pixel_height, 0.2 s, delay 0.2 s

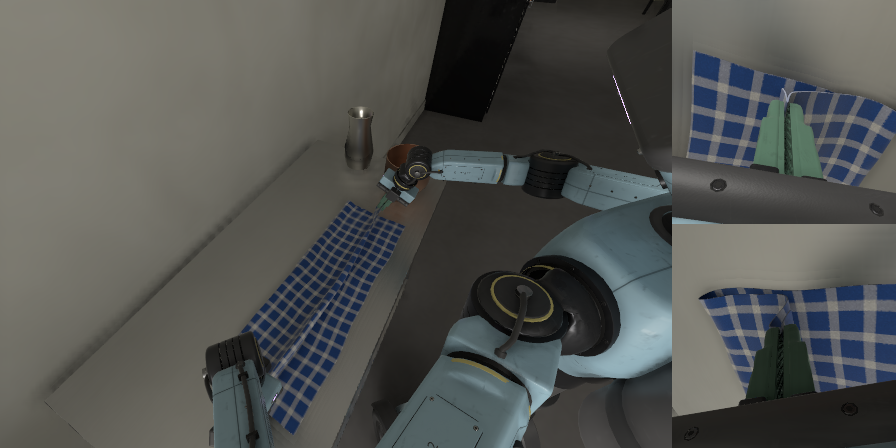R 145 671 708, -35 92 19, 81 40 -43, 3. L -163 670 158, -5 100 2, -88 -5 46, 3. Camera 743, -1 73 68, 100 1 0

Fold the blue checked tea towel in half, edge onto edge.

R386212048495500490498 L266403051498500496501
